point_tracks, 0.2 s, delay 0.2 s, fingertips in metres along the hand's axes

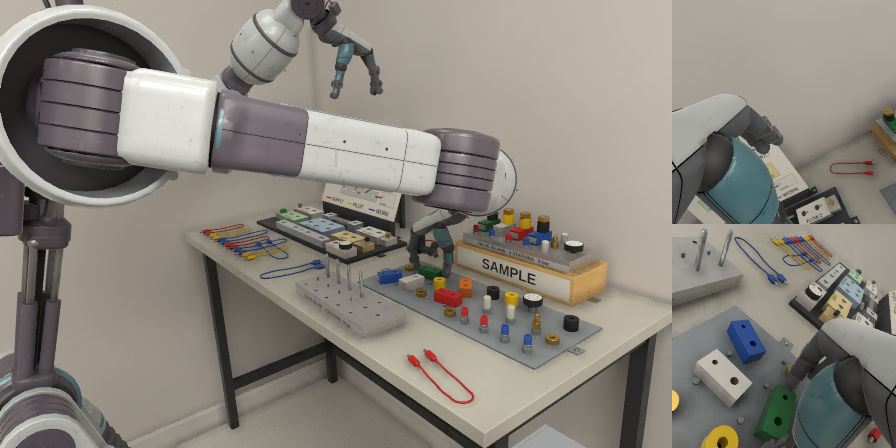R 241 107 1281, 7 96 28, -72 -15 68, 43, tips 21 14 153, 21 101 155, 8 55 93. L 53 -348 1306, 7 96 29, -78 23 -58, 119, tips 22 14 152, 30 -130 154, 6 -130 154. Camera 1372, -7 -96 -29
0: (429.1, 219.7, 1.247)
1: (440.6, 267.5, 1.260)
2: (419.5, 262.4, 1.302)
3 thumb: (0.021, 0.014, 0.153)
4 index: (0.021, 0.101, 0.155)
5 middle: (0.008, 0.055, 0.093)
10: (352.7, 39.9, 1.272)
11: (334.5, 91.1, 1.266)
12: (375.4, 86.9, 1.346)
13 thumb: (0.022, 0.014, 0.152)
14 index: (0.030, -0.130, 0.154)
15 middle: (0.006, -0.130, 0.154)

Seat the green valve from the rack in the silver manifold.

0: (429.0, 219.7, 1.247)
1: (439.3, 267.2, 1.262)
2: (420.7, 262.8, 1.300)
3 thumb: (0.021, 0.019, 0.153)
4 index: (0.021, 0.097, 0.155)
5 middle: (0.009, 0.055, 0.093)
10: (352.7, 39.9, 1.272)
11: (334.4, 91.1, 1.266)
12: (375.3, 86.9, 1.346)
